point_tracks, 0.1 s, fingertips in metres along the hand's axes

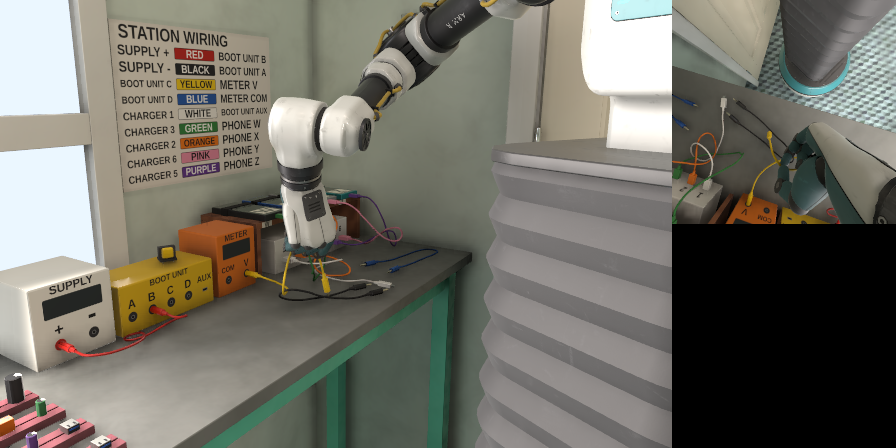R -57 29 916, -35 41 84, 48 85 -21, 0, tips 17 38 107, 19 51 108, 6 45 63, -10 43 56, -22 42 51. Base. Camera 361, 0 -97 -23
0: (324.6, 209.3, 0.815)
1: (297.1, 235.7, 0.918)
2: (302.9, 246.2, 0.914)
3 thumb: (0.017, 0.038, 0.107)
4 index: (0.019, 0.051, 0.108)
5 middle: (0.006, 0.045, 0.063)
6 ring: (-0.010, 0.043, 0.056)
7 little: (-0.022, 0.042, 0.051)
base: (0.000, 0.000, 0.000)

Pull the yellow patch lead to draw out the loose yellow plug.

0: (313.4, 206.1, 0.804)
1: (291.6, 227.3, 0.914)
2: (294.9, 238.7, 0.909)
3 thumb: (0.018, 0.044, 0.104)
4 index: (0.020, 0.046, 0.105)
5 middle: (0.006, 0.044, 0.064)
7 little: (-0.021, 0.041, 0.051)
